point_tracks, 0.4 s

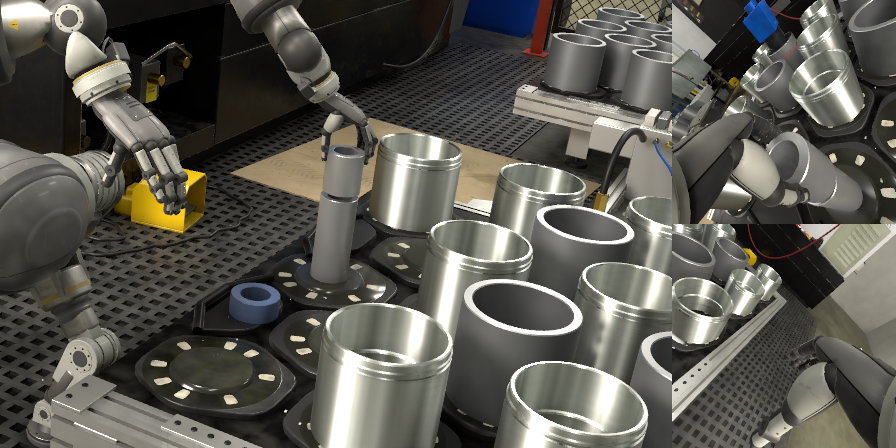R -221 -38 1203, -13 92 38, 89 27 -35, 81, tips 13 -10 103, 18 89 104, 3 89 105, -11 90 102, -24 88 86. L 15 -119 1836, -12 92 37, -98 -6 -17, 57, tips 13 -6 105, 19 -75 105, 3 -78 105, -11 -69 102, -23 -71 91. Camera 833, 13 -92 -38
0: (148.4, 88.8, 1.157)
1: (106.4, 178.4, 1.221)
2: (179.1, 201.2, 1.185)
3: (0.013, -0.010, 0.103)
4: (0.018, 0.089, 0.104)
5: (0.003, 0.089, 0.105)
6: (-0.011, 0.090, 0.102)
7: (-0.024, 0.088, 0.086)
10: (352.2, 88.8, 1.792)
11: (321.8, 153.5, 1.830)
12: (365.1, 156.6, 1.843)
13: (0.013, -0.006, 0.105)
14: (0.019, -0.075, 0.105)
15: (0.003, -0.078, 0.105)
16: (-0.011, -0.069, 0.102)
17: (-0.023, -0.071, 0.091)

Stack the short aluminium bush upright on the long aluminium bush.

0: (148.2, 88.8, 1.157)
1: (106.2, 178.4, 1.221)
2: (178.9, 201.2, 1.185)
10: (351.4, 89.7, 1.797)
11: (325.5, 154.7, 1.836)
12: (360.6, 157.0, 1.847)
13: (0.016, -0.052, 0.091)
14: (0.017, -0.045, 0.100)
15: (0.004, -0.062, 0.103)
16: (-0.011, -0.066, 0.102)
17: (-0.023, -0.072, 0.092)
